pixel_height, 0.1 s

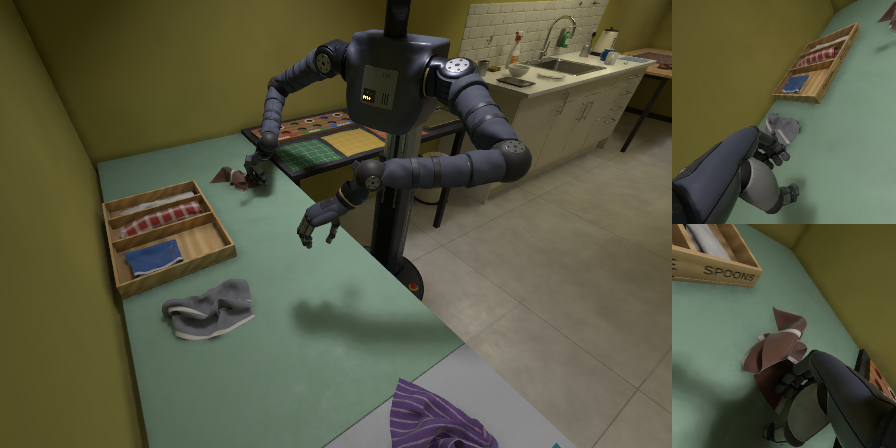R -324 714 1215, 9 99 6, -86 4 52, 38, tips 15 3 124, 21 56 125, 4 56 126, -12 56 122, -28 77 110. L -34 550 649, -7 100 -4, 100 8 5, 34, tips 15 -22 124, 21 -71 125, 4 -71 125, -13 -72 122, -28 -73 109. Base. Camera 732, 1 61 79, 100 -2 0

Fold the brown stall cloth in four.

R256180015500500500501t500500500i500500500m500501500r500501500l500501499 L318238182500500500499t500500500i500500500m500500500r500500500l500500500 B500500500
